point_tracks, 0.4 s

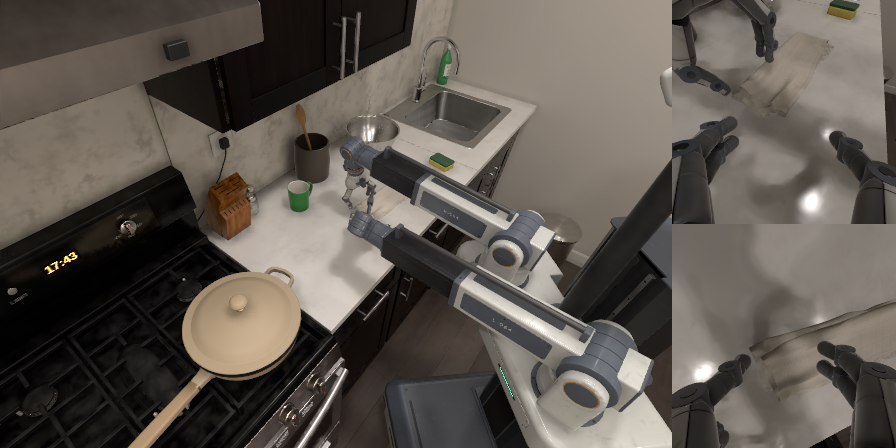R 91 -91 1401, 15 63 77, 82 -51 25, 72, tips 0 -45 146, 12 44 147, -12 44 147. L 121 -3 1305, 20 -2 98, 96 23 -19, 100, tips 0 59 145, 12 -58 147, -12 -58 147. Camera 952, 2 -72 -69
0: (355.7, 175.7, 1.309)
1: (349.1, 204.8, 1.389)
2: (368.8, 192.8, 1.413)
3: (0.000, -0.045, 0.146)
4: (0.012, 0.044, 0.147)
5: (-0.012, 0.044, 0.147)
10: (365.5, 222.7, 1.187)
11: (386.5, 225.9, 1.293)
12: (353.1, 218.2, 1.316)
13: (0.000, 0.059, 0.145)
14: (0.012, -0.058, 0.147)
15: (-0.012, -0.058, 0.147)

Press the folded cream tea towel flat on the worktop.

0: (354.2, 174.0, 1.316)
1: (349.4, 203.9, 1.393)
2: (364.0, 188.3, 1.430)
4: (0.012, 0.045, 0.147)
5: (-0.012, 0.045, 0.147)
10: (372.5, 214.0, 1.211)
11: (392.3, 219.3, 1.317)
12: (359.4, 211.7, 1.340)
15: (-0.012, -0.059, 0.147)
